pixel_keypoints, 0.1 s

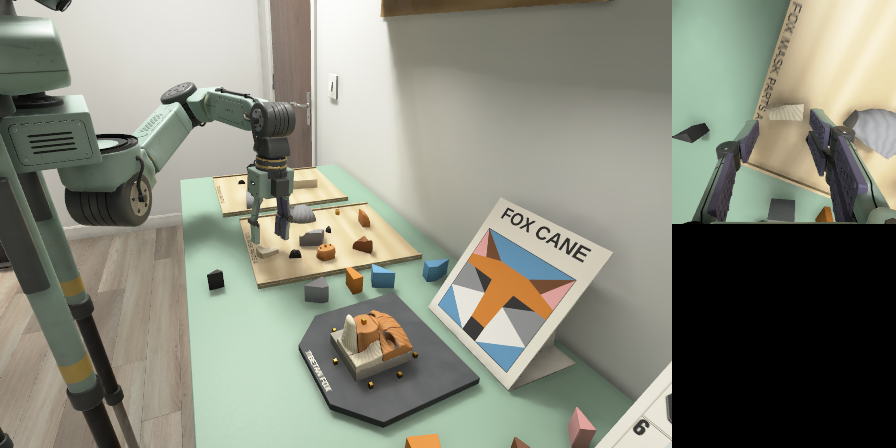R -149 19 832, -10 92 39, 76 -18 63, 55. Base. Camera 1311, 2 -89 -45

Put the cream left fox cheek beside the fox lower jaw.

R426441500415523512444509506 B500500500
